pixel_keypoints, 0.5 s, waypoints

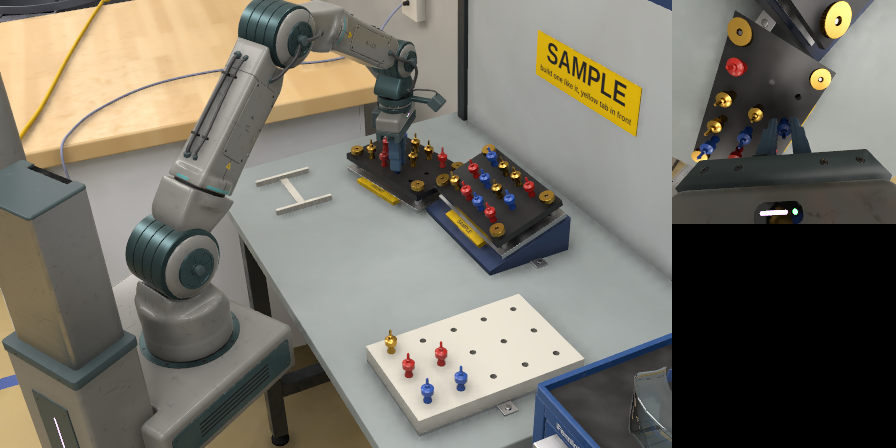R 124 -125 1825, 7 83 55, -36 53 -77, 17. Base. Camera 1782, -7 -83 -55

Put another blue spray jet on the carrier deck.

R558330502564401504558418499 B500500500
